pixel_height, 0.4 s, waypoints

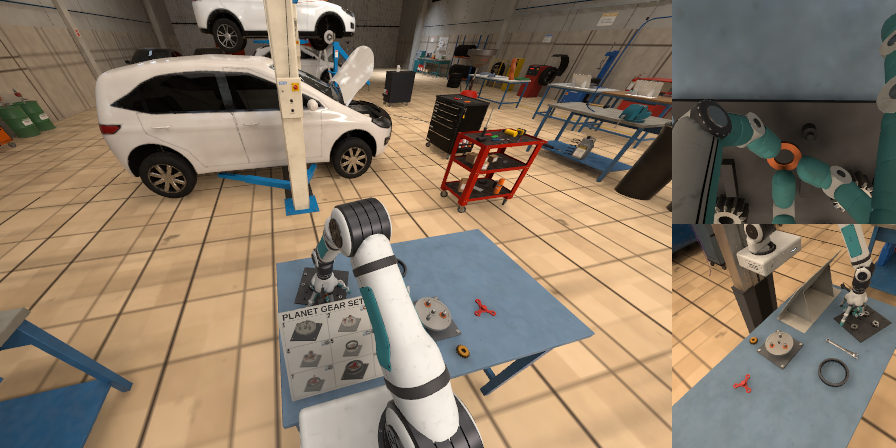R -45 857 562, 0 100 0, -49 0 87, 20, tips 0 -18 133, 101 -33 139, 11 15 133, -11 14 133, -100 -32 139. Base. Camera 883, 0 63 78, 100 0 0

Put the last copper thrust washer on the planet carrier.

R331285046500501500485t500503498i497501502m498498498r502498499l502501501 B500500500
